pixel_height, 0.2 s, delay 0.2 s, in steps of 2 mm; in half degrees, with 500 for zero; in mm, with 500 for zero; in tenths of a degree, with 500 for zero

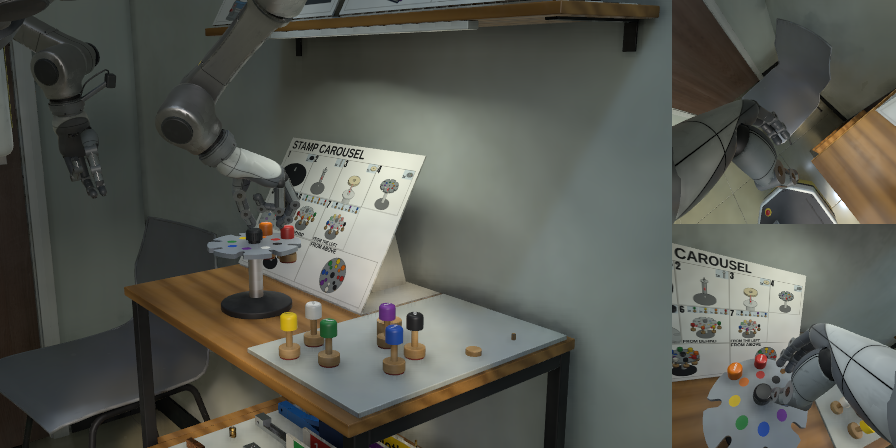R -124 270 1247, 2 94 33, 100 -5 7, 33, tips 15 26 134, 26 75 135, 7 75 135, -11 43 71. L -469 238 1435, 37 86 -34, 37 -47 -80, 49, tips 13 -18 134, 26 -84 136, 7 -84 136, -11 -43 72. Base. Camera 1238, 0 22 98, 100 1 0

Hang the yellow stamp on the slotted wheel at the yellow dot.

R267234479502534499501t500500500r500500500 L098183500500500500499t500500500i501500500m500500500r500500500 B500500500
